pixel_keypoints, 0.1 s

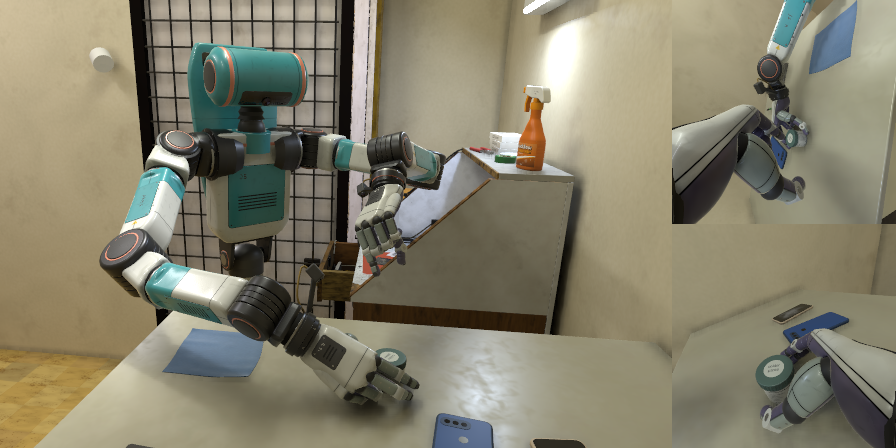R 79 227 709, 63 49 60, 57 23 -79, 73, tips 15 3 122, 24 91 122, 6 91 123, -8 31 77, -18 31 68. L 91 69 818, 34 94 -5, 64 -19 75, 38, tips 15 -9 121, 15 -86 123, 6 -36 86, -8 -31 78, -18 -32 70. Camera 426, 2 -96 -27

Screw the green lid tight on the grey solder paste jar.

R501683500532702498570743503t500500500i500500500m500500500r500500501l500501502 L526461500558552497541563502t500500501i500499500m500500500r500500499l500500500
